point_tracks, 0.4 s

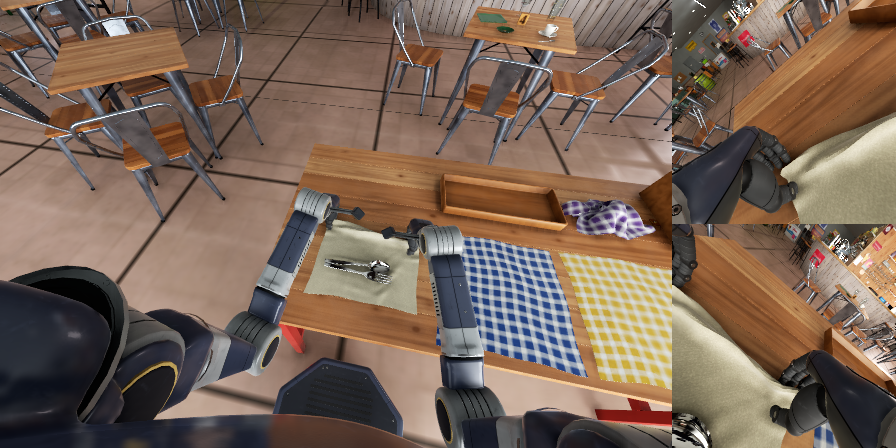R 219 64 738, 0 58 82, 21 -80 57, 27, tips 15 26 125, 21 68 125, 4 68 125, -12 69 122, -28 71 109. L -14 -10 790, 0 58 82, -21 80 -57, 27, tips 15 -26 124, 21 -68 125, 4 -68 125, -12 -69 122, -28 -70 109. Base. Head 12 54. Camera 661, 0 -58 -81
0: (420.5, 220.8, 0.640)
1: (408.7, 251.3, 0.725)
2: (409.3, 237.9, 0.751)
3: (0.015, 0.026, 0.125)
4: (0.021, 0.068, 0.125)
5: (0.004, 0.068, 0.125)
6: (-0.012, 0.069, 0.122)
7: (-0.028, 0.071, 0.109)
10: (330.0, 194.3, 0.693)
11: (328.9, 225.8, 0.777)
12: (332.1, 214.0, 0.804)
13: (0.015, -0.026, 0.124)
14: (0.021, -0.068, 0.125)
15: (0.004, -0.068, 0.125)
16: (-0.012, -0.069, 0.122)
17: (-0.028, -0.070, 0.109)
base: (0.000, 0.000, 0.000)
head: (0.201, 0.949)

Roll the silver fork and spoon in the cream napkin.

0: (420.8, 219.5, 0.636)
1: (409.1, 251.3, 0.719)
2: (409.8, 235.6, 0.749)
3: (0.015, 0.021, 0.125)
4: (0.021, 0.073, 0.125)
5: (0.004, 0.073, 0.125)
6: (-0.013, 0.074, 0.122)
7: (-0.027, 0.076, 0.109)
10: (329.7, 193.5, 0.687)
11: (328.4, 226.0, 0.770)
12: (332.1, 212.3, 0.801)
13: (0.015, -0.021, 0.124)
14: (0.021, -0.073, 0.125)
15: (0.004, -0.073, 0.125)
16: (-0.012, -0.074, 0.122)
17: (-0.028, -0.076, 0.109)
head: (0.199, 0.949)
